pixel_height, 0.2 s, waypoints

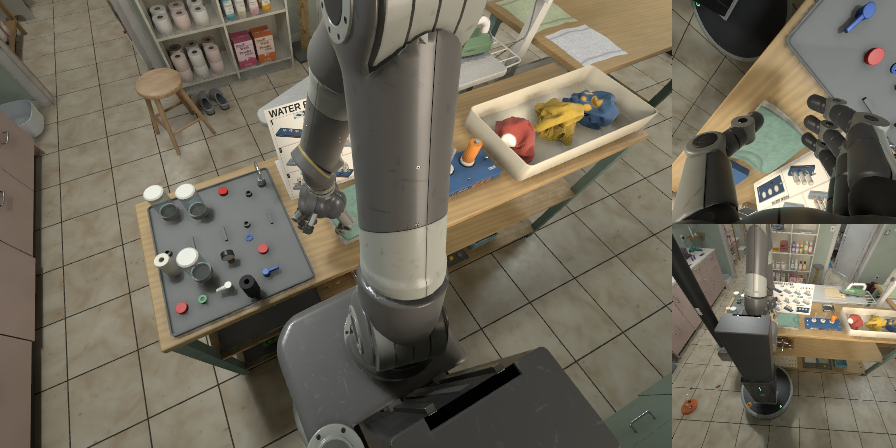R -27 743 431, 3 100 5, -92 1 38, 55, tips 0 -40 176, 30 38 178, 0 38 178, -30 38 178. Base. Head -26 60. Camera 895, 0 87 50, 100 0 0

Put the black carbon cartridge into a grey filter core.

R305236144498500502501t500500500m500499500r500499500 B500500500
